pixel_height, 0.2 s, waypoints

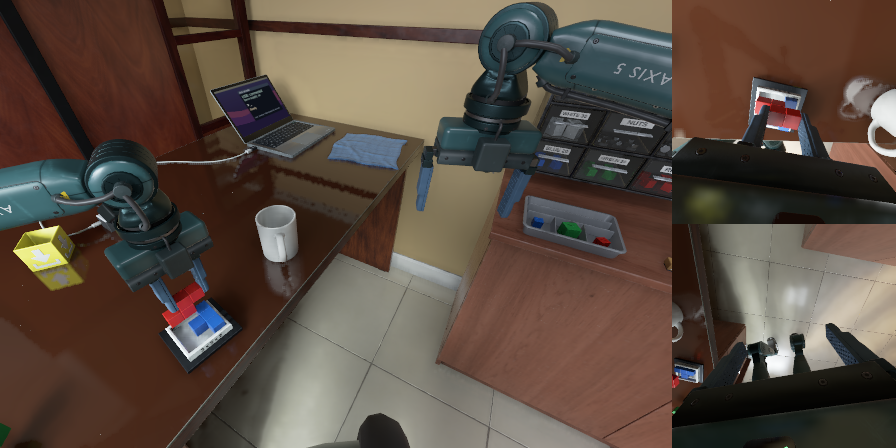R 189 244 353, 0 100 0, 99 0 -14, 110. L -232 361 282, 0 100 0, 65 0 76, 40. Base. Camera 440, 0 62 78, 100 0 0

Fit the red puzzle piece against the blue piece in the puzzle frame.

R462203197 L185292078500500500461 B500500500
